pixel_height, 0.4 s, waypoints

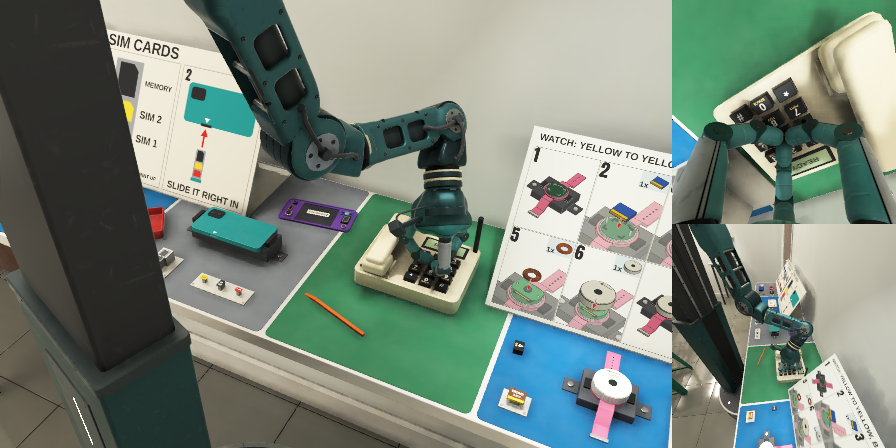R 169 695 790, 1 100 0, -6 0 100, 4, tips 0 -10 136, 9 5 136, -9 5 136. Base. Camera 734, 0 61 79, 100 0 0

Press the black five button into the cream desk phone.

R434265038500500500500t500499501i500500501m500501501 B500500500
